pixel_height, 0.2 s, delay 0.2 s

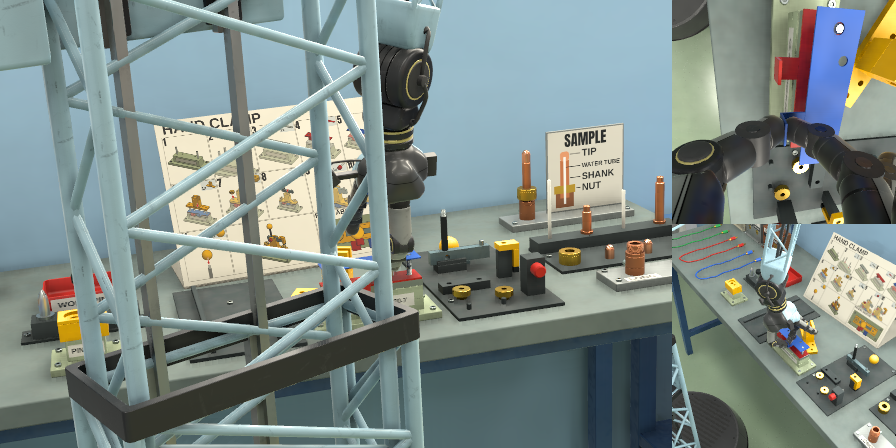R 46 477 1471, -5 98 21, -23 -22 95, 0, tips 0 -10 174, 30 101 174, 0 8 177, -30 102 174. Camera 585, -2 28 96, 100 7 0

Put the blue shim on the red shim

R390260096500500500500t500522488i500500500m500465477r500506496
